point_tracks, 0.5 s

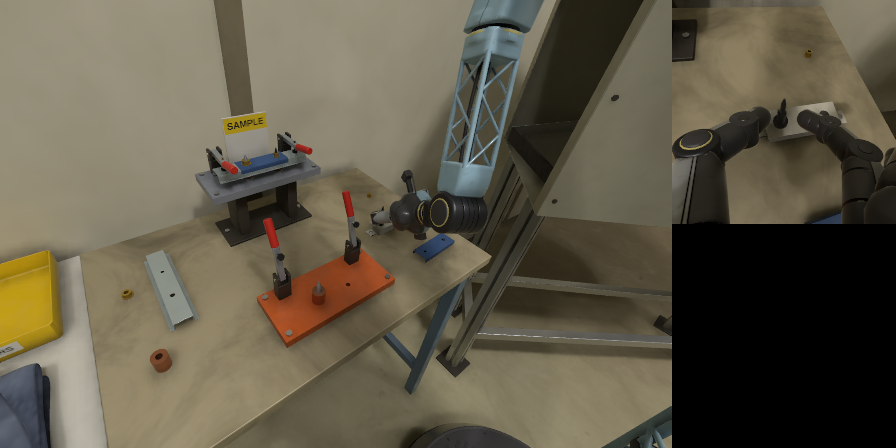R 145 -32 868, -32 -4 95, 92 -24 31, 27, tips 0 -26 176, 30 125 157, 0 24 178, -30 124 157. Base. Camera 583, 5 -79 -62
0: (411.0, 211.9, 0.755)
1: (379.6, 213.6, 0.861)
2: (394.4, 209.7, 0.876)
3: (0.000, -0.026, 0.176)
4: (0.030, 0.125, 0.157)
5: (0.000, 0.024, 0.178)
6: (-0.030, 0.124, 0.157)
base: (0.000, 0.000, 0.000)

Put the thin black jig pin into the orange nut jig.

0: (406.0, 211.7, 0.777)
1: (378.1, 212.9, 0.885)
2: (388.5, 210.1, 0.896)
3: (0.000, -0.019, 0.173)
4: (0.030, 0.123, 0.159)
5: (0.000, 0.014, 0.175)
6: (-0.030, 0.120, 0.161)
